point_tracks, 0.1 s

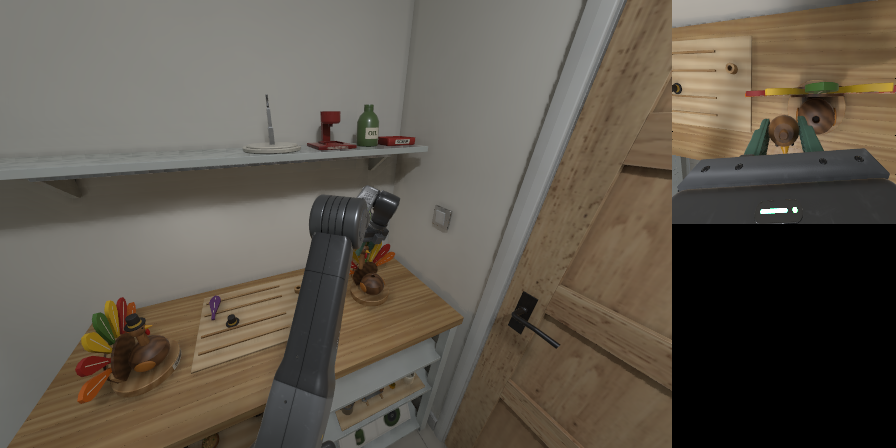R 108 109 889, -31 79 52, 85 -2 53, 38. Base. Camera 1569, 0 -91 -42
0: (374.4, 226.8, 0.826)
1: (356.5, 251.2, 0.874)
2: (368.0, 249.9, 0.904)
base: (0.000, 0.000, 0.000)

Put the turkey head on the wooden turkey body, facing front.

0: (381.1, 234.4, 0.830)
1: (365.9, 256.5, 0.897)
2: (376.4, 253.7, 0.920)
